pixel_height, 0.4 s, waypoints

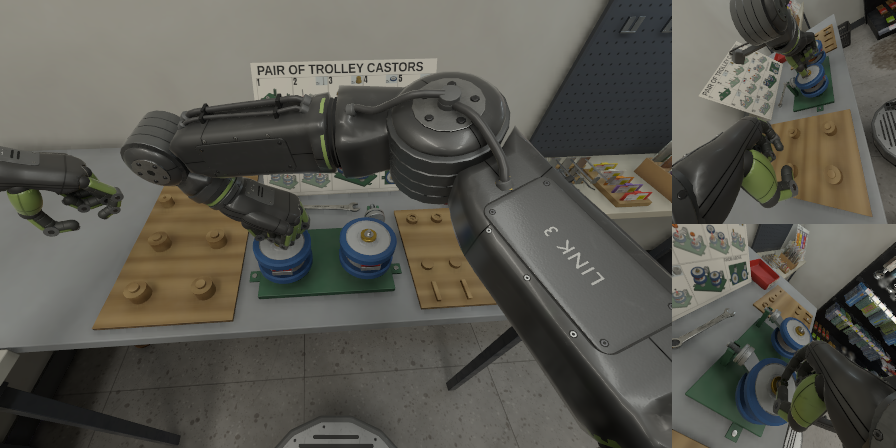R -89 379 304, 0 100 1, 99 0 10, 3, tips 17 33 107, 18 57 109, 7 45 63, -10 43 56, -22 41 51. L -365 322 287, 0 100 1, -83 1 -56, 13, tips 18 -27 106, 17 -67 107, 6 -44 75, -10 -40 66, -22 -39 59. Base. Head 0 48. Camera 489, 0 75 67, 100 0 0

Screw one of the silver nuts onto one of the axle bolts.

R282239110500500500512t500492500i499510499m500499505r500499502l500499504 L093223167500500500501t500500500i500500500m500500500r500500500l500500500 B500500500 E501499
